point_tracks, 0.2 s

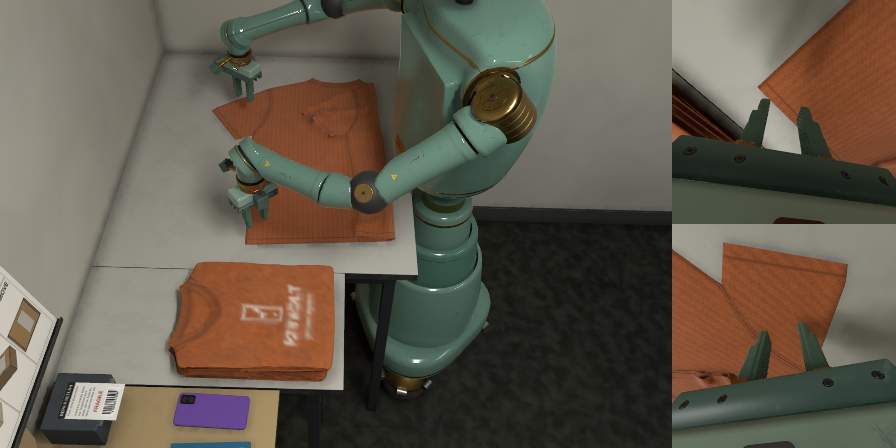R -272 -384 1885, -2 65 76, -82 -45 37, 34. L -197 -13 1572, -2 65 76, 79 -46 41, 34. Base. Camera 1255, 2 -65 -76
0: (239.6, 59.5, 1.794)
1: (250.5, 97.2, 1.875)
2: (236.7, 90.4, 1.895)
10: (251.2, 183.9, 1.481)
11: (264.4, 212.8, 1.583)
12: (246.0, 222.8, 1.560)
base: (0.000, 0.000, 0.000)

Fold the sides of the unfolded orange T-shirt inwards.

0: (234.8, 59.8, 1.795)
1: (246.7, 96.7, 1.878)
2: (231.4, 91.3, 1.894)
10: (251.1, 185.6, 1.481)
11: (265.1, 215.3, 1.581)
12: (245.3, 223.5, 1.562)
base: (0.000, 0.000, 0.001)
